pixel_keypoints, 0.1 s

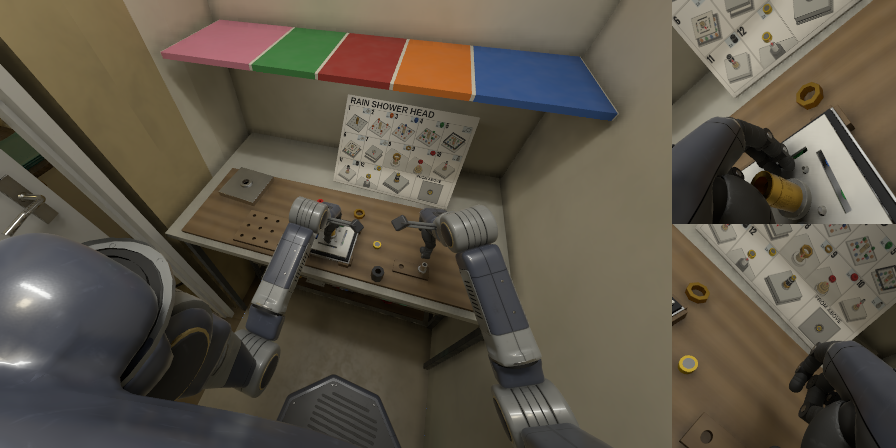R 216 43 655, 1 61 79, 14 -79 60, 32, tips 16 14 108, 16 79 109, 6 44 74, -10 40 66, -21 39 60. L -13 23 778, 0 61 80, -27 77 -58, 46, tips 15 -16 124, 24 -77 126, 7 -77 125, -10 -40 66, -21 -39 60. Camera 689, 0 -61 -79

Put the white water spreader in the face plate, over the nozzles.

R598478501584535504583513497t500500500i500500500m500500499r500500500l500500500 L494465486492522482499491493t500506500i500492500m500493500r500500500l500500500
